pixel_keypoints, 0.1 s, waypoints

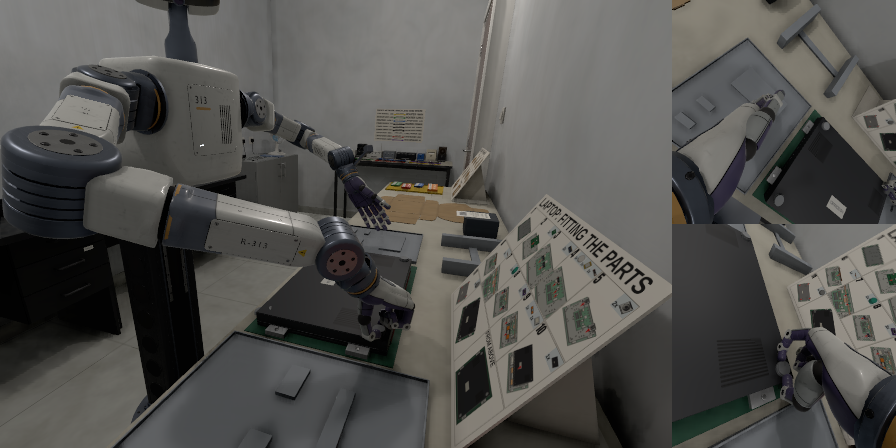R 80 198 586, 0 95 31, 85 -16 49, 4, tips 7 32 108, 28 59 108, 7 45 70, -10 41 63, -22 40 56. L 98 -30 1003, 0 74 -67, -68 -49 -54, 30, tips 56 -104 74, 27 -143 97, 4 -154 102, -18 -145 97, -40 -123 85. Base. Camera 380, 3 -95 -30

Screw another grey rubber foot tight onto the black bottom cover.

R546574502539666504547660499t512505497i492497497m500500499r500500499l500500499 L528446500527479503535489498t502501499i500501501m500501501r500501501l500500500 B500500500
